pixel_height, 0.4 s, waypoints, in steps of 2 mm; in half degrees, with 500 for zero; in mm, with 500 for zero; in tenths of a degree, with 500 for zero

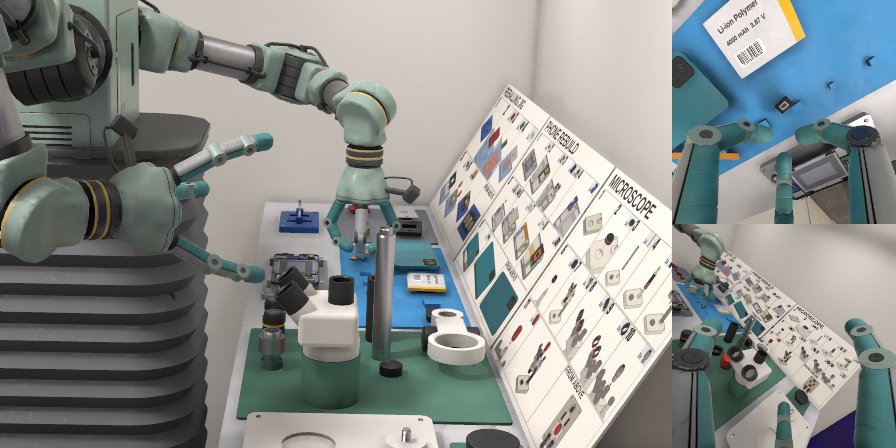R -99 284 1179, 80 7 59, 59 -3 -80, 142, tips 0 -82 147, 71 41 147, -71 41 147. L 55 505 1759, -1 100 0, -5 0 -100, 28, tips 0 22 132, 19 -11 132, -19 -11 132. Base. Camera 1313, 1 25 97, 100 -3 0

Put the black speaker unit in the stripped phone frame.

R235201514500500500500 L373265397500473500501t500500500i500500500m500500500 B500500500
